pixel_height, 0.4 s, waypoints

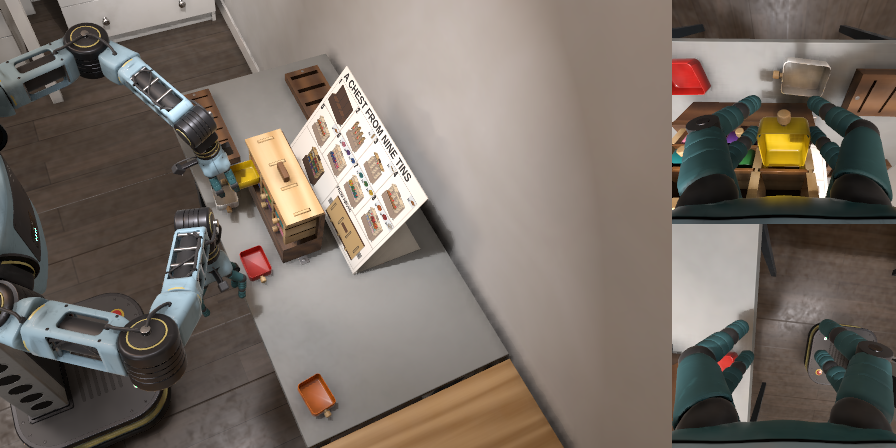R -153 1241 535, 17 95 -26, -85 0 -53, 69, tips 19 -42 131, 19 42 131, -19 42 131, -19 -42 131. L -171 1225 833, 19 98 7, -42 2 91, 45, tips 19 31 131, 19 -30 131, -19 -34 131, -19 34 131. Base. Camera 1352, 7 86 51, 100 -8 0

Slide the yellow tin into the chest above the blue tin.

R219296111500500500501t500500500i500500500m500500500r500500500 L237175127500500500501t500500500i500500500m500542484r500458484 B500500500
